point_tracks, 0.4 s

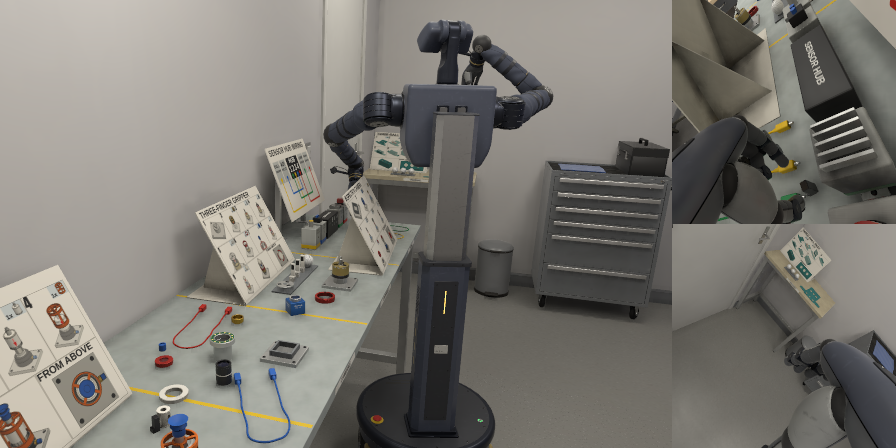R 548 -541 2206, -2 96 26, -2 -26 96, 96, tips 15 -12 123, 21 106 124, 4 106 125, -13 107 122, -28 104 102. L 68 -56 2342, -2 96 26, 3 -26 96, 20, tips 15 -22 124, 15 -71 125, 6 -43 74, -10 -40 66, -21 -39 60. Base. Camera 632, 2 -96 -26
0: (468.2, 64.3, 2.175)
1: (469.3, 94.5, 2.150)
2: (462.1, 93.7, 2.262)
3: (0.015, -0.012, 0.123)
4: (0.021, 0.106, 0.124)
5: (0.004, 0.106, 0.125)
6: (-0.013, 0.107, 0.122)
7: (-0.028, 0.104, 0.102)
10: (351.1, 184.0, 2.311)
11: (350.3, 209.5, 2.362)
12: (350.3, 211.6, 2.323)
13: (0.015, -0.022, 0.124)
14: (0.015, -0.071, 0.125)
15: (0.006, -0.043, 0.074)
16: (-0.010, -0.040, 0.066)
17: (-0.021, -0.039, 0.060)
base: (0.000, 0.000, 0.000)

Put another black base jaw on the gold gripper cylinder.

0: (468.3, 64.3, 2.174)
1: (469.3, 94.5, 2.150)
2: (462.2, 93.8, 2.262)
10: (351.1, 191.4, 2.319)
11: (350.3, 216.6, 2.370)
12: (350.2, 218.9, 2.332)
16: (-0.010, -0.040, 0.067)
17: (-0.020, -0.039, 0.060)
base: (0.000, 0.000, -0.001)
